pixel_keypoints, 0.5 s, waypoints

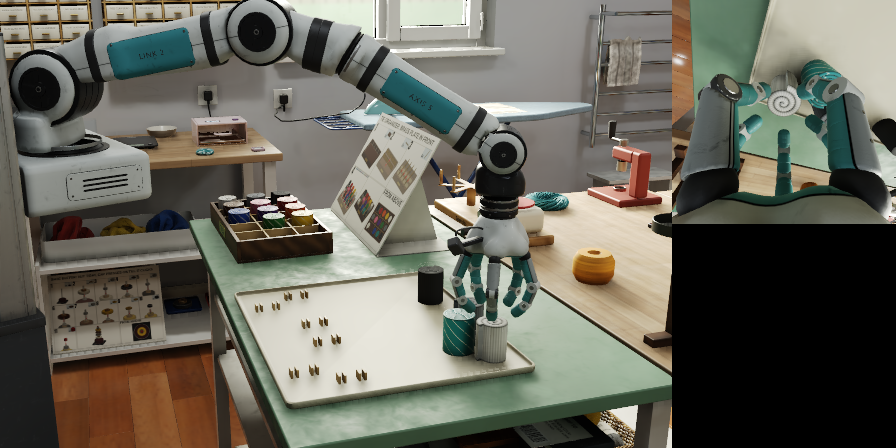R 254 128 1301, 0 96 28, 25 -27 93, 58, tips 0 -37 146, 35 -11 147, 22 30 147, -22 30 147, -36 -12 147. Base. Camera 1396, -1 -96 -28

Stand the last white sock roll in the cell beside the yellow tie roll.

R659538507654657505657628508t500500500i500500500m500500500r500500500l500500500 B500500500
